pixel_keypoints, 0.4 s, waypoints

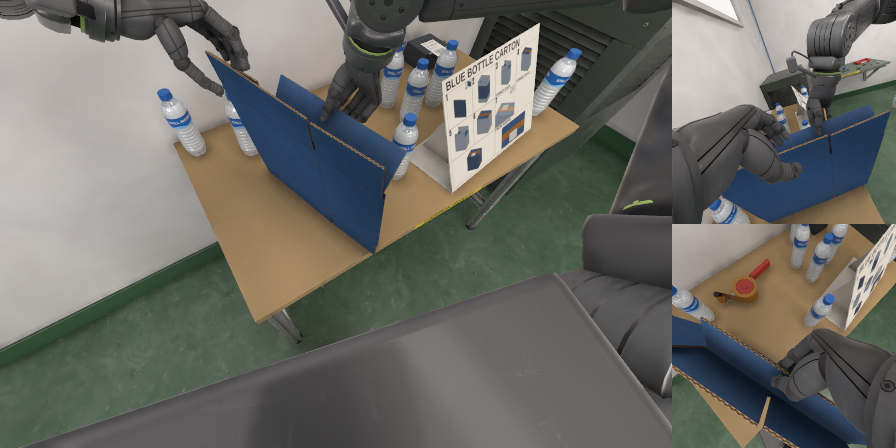R -11 -175 440, -60 57 57, 51 -28 82, 0, tips 13 30 103, 17 40 105, 4 40 103, -10 40 102, -23 40 91. L -140 -195 352, 47 51 72, -60 78 -17, 34, tips 12 -16 104, 17 -63 105, 3 -62 105, -10 -63 102, -23 -65 92. Base. Head -17 60. Camera 633, 0 -50 -87

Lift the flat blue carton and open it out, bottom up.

R543236502489338502496339502t503529485i498479487m500494497r501497499l500500500 L345123570411283558433245553t500499500i500501500m500500500r500500500l500500500 B500500500 E501500
